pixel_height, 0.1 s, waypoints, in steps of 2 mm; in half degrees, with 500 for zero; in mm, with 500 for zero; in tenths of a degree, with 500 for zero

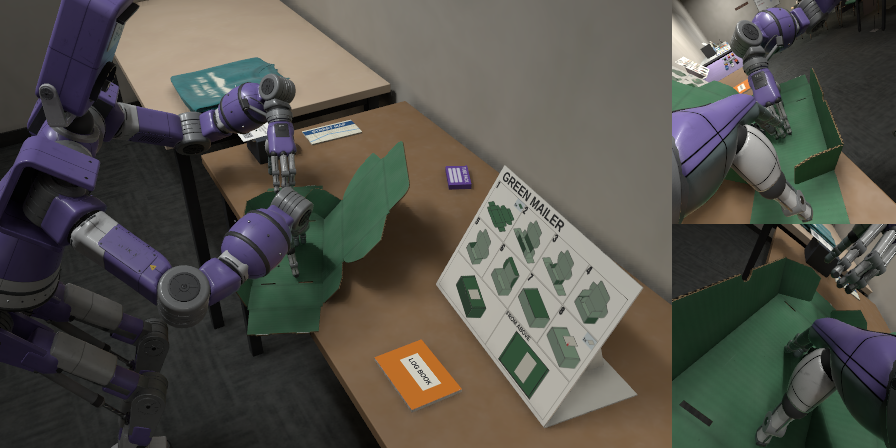R -165 1020 1344, 4 100 -2, -13 3 99, 96, tips 15 -12 123, 21 104 125, 4 107 125, -13 107 122. L -210 926 1537, -14 98 -17, -25 13 96, 96, tips 15 12 123, 21 -106 124, 4 -107 125, -13 -107 121. Base. Camera 1818, -4 57 82, 100 7 0

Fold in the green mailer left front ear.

R292258396497501500500t500499500i500501500m500501501r500501500 L281188436514514487500t500500500i500501500m500500501r500500500 B500500500
